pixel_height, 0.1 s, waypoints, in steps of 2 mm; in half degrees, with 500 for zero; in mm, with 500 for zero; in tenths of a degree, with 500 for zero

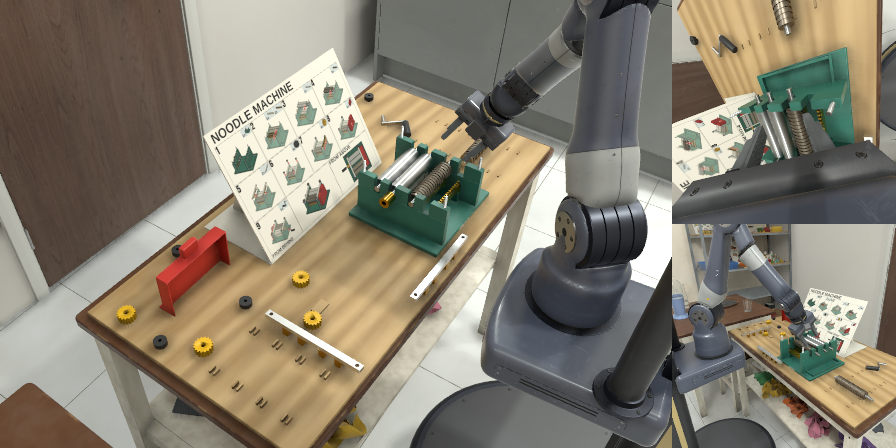R 270 867 1161, -42 86 29, 70 51 -50, 54. Base. Camera 1791, 1 69 73, 100 -1 0

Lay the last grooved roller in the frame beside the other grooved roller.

R466134458492500488500 B500499500
